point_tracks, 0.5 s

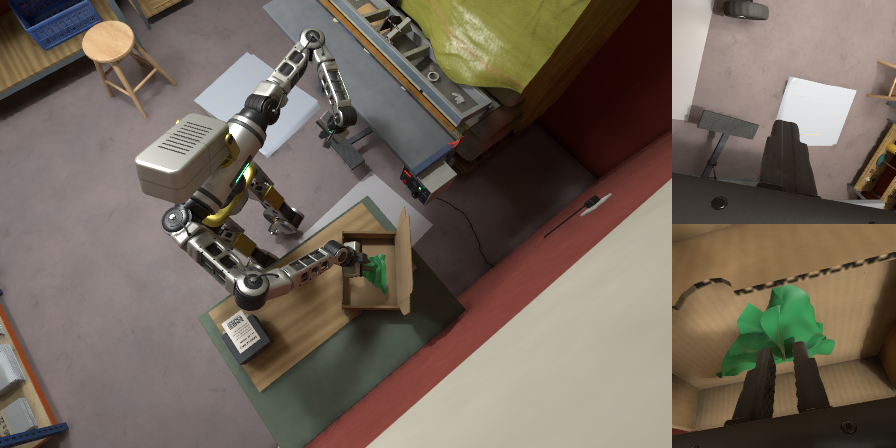R 108 144 1371, 53 28 80, 1 -95 32, 17. L -51 -335 1483, -40 8 91, -71 -66 -25, 0. Base. Camera 2233, 0 -33 -95
0: (348.5, 257.2, 1.275)
1: (366.0, 269.6, 1.365)
2: (365.8, 259.2, 1.377)
10: (334.3, 124.3, 1.374)
11: (319.6, 132.4, 1.481)
12: (323.4, 136.2, 1.486)
base: (0.000, 0.000, 0.000)

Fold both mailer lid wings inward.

0: (344.5, 253.3, 1.208)
1: (365.4, 271.2, 1.288)
2: (365.0, 250.7, 1.311)
